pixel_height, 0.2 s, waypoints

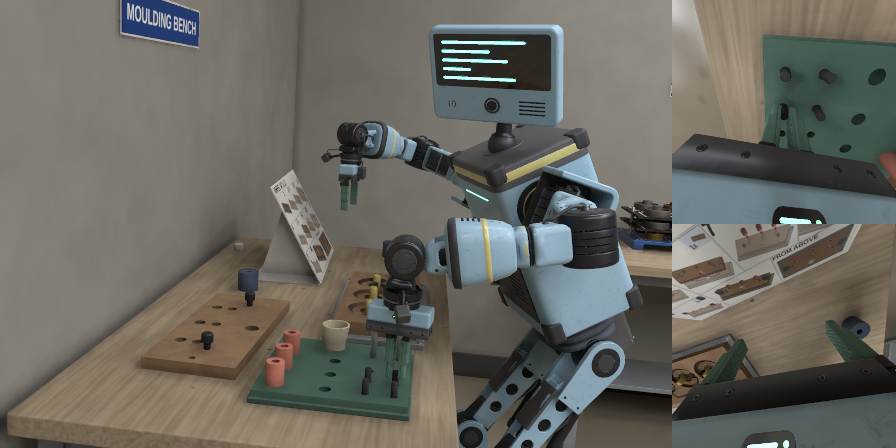R 60 348 2102, 1 100 0, 25 0 97, 110. L 136 491 1178, 0 100 0, -95 0 31, 10. Base. Camera 519, 1 19 98, 100 -6 0

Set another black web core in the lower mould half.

L396362041500500500490
